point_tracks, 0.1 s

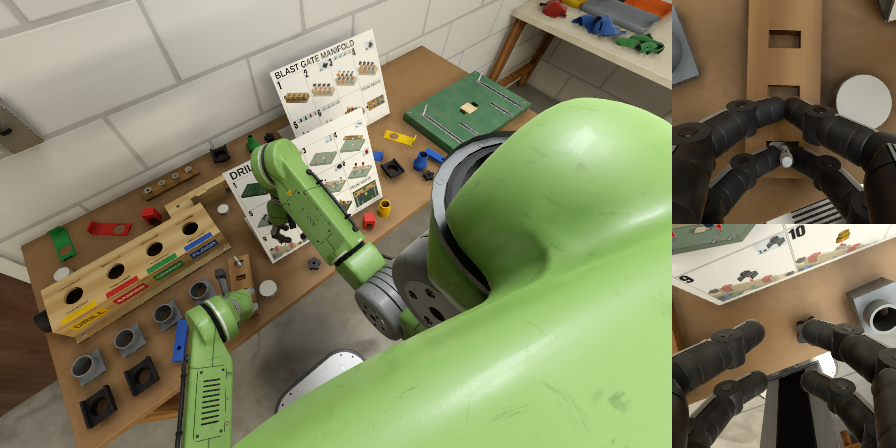R -106 18 749, 0 50 86, 96 -23 14, 22, tips 19 -19 147, 18 19 147, -18 19 147, -18 -19 147. L -246 196 760, -12 9 99, 96 -24 14, 0, tips 18 6 145, 18 -6 145, -18 -8 147, -18 10 147. Base. Camera 813, 0 -50 -86
0: (286.8, 203.8, 0.645)
1: (285.3, 232.1, 0.746)
2: (301.4, 228.3, 0.752)
3: (0.019, -0.019, 0.147)
4: (0.018, 0.019, 0.147)
5: (-0.018, 0.019, 0.147)
6: (-0.018, -0.019, 0.147)
10: (228.9, 308.0, 0.641)
11: (243.7, 297.8, 0.761)
12: (236.0, 299.9, 0.758)
13: (0.018, 0.006, 0.145)
14: (0.018, -0.006, 0.145)
15: (-0.018, -0.008, 0.147)
16: (-0.018, 0.010, 0.147)
base: (0.000, 0.000, 0.000)

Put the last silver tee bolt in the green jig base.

0: (283.1, 205.9, 0.645)
1: (282.0, 233.0, 0.747)
2: (298.0, 229.2, 0.752)
10: (226.3, 306.2, 0.627)
11: (241.8, 296.1, 0.747)
12: (233.9, 298.2, 0.744)
13: (0.018, -0.002, 0.142)
14: (0.018, 0.005, 0.140)
15: (-0.018, 0.007, 0.140)
16: (-0.018, -0.004, 0.140)
